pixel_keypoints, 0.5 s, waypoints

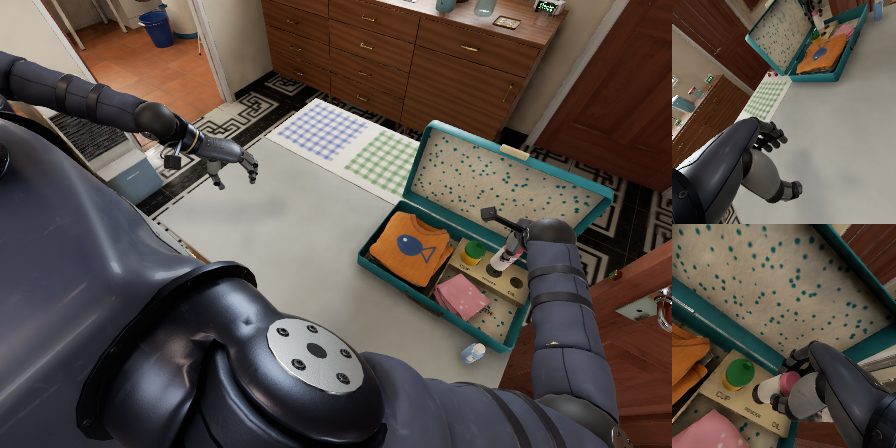R 414 64 725, 0 59 81, 59 -65 47, 32, tips 15 25 124, 21 70 125, 4 74 126, -12 67 122, -28 69 110. L -255 -109 767, 1 57 82, -95 27 -18, 61, tips 15 -9 125, 21 -85 125, 4 -86 126, -12 -85 122, -27 -88 109. Base. Camera 765, -1 -58 -82

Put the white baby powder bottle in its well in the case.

R690504534664554535668538524t500507499i500497499m500495499r500500500l500500500 L385380501382442500417429501t500500500i500500500m500500500r500500500l499502500 B500500500
